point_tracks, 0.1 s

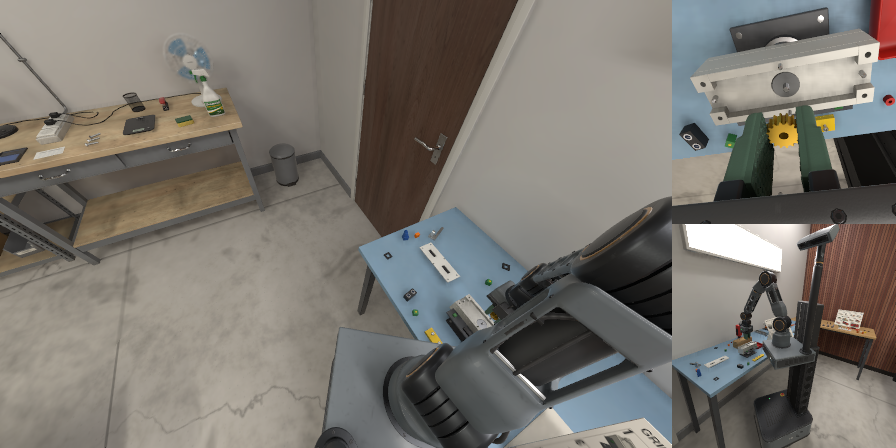R 444 249 616, 0 64 77, 43 70 -57, 21. Base. Camera 1617, 0 -63 -77
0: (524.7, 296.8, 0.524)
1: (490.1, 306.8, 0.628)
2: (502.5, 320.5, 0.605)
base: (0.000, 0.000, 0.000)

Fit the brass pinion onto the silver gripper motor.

0: (515.5, 302.4, 0.552)
1: (486.5, 314.1, 0.650)
2: (492.4, 320.8, 0.639)
